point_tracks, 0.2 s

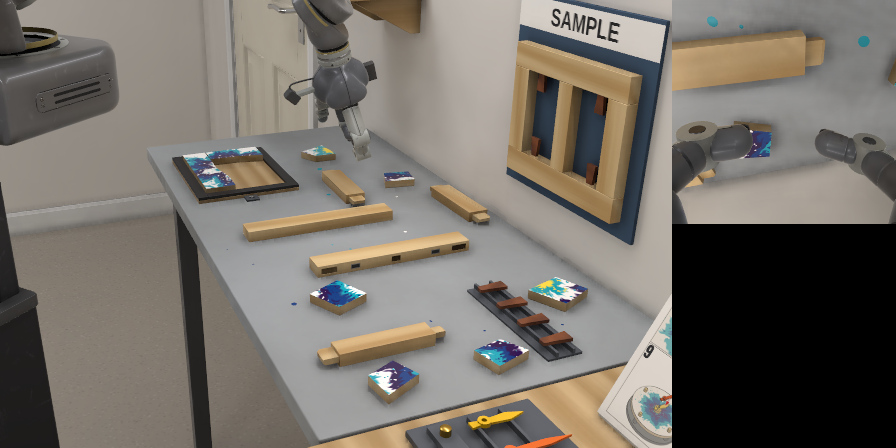R 35 -146 1488, 21 78 58, -25 -53 81, 46, tips 0 -35 158, 30 124 157, 0 34 160, -30 125 157. Base. Camera 1355, 0 -92 -40
0: (340.9, 87.4, 1.418)
1: (358.9, 152.7, 1.462)
2: (349.4, 136.6, 1.515)
3: (0.000, -0.035, 0.158)
4: (0.030, 0.124, 0.157)
5: (0.000, 0.034, 0.160)
6: (-0.030, 0.125, 0.157)
base: (0.000, 0.000, 0.000)

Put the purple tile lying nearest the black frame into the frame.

0: (365.2, 92.6, 1.413)
1: (383.5, 158.1, 1.454)
2: (373.5, 142.2, 1.508)
6: (-0.030, 0.125, 0.156)
